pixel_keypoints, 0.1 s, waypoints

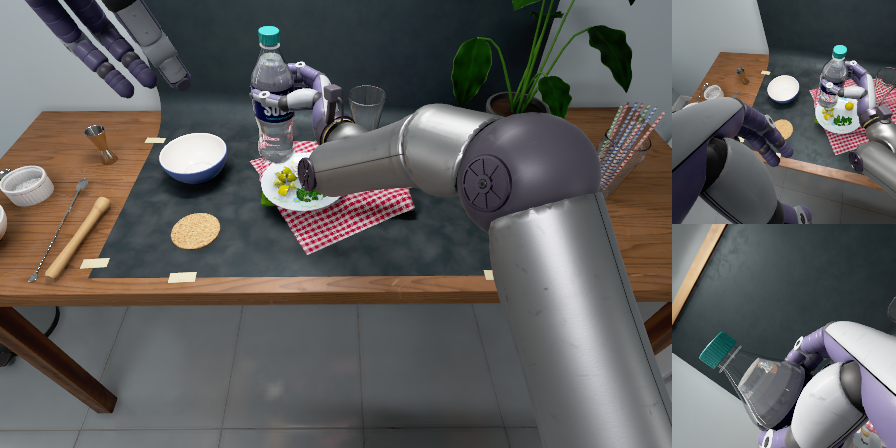R -114 -238 688, -93 -28 25, 37 -69 62, 60, tips 16 17 137, 26 93 138, 6 93 138, -16 95 134. L -140 -126 322, 44 64 63, 55 36 -75, 54, tips 17 -16 137, 26 -86 138, 5 -86 138, -15 -87 134. Camera 635, -1 -67 -74

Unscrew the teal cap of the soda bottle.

R501330458424323463442294453t507536491i498480498m500487498r500494499 L228089577344283547340264539t499500500i500501500m500501500r500501500
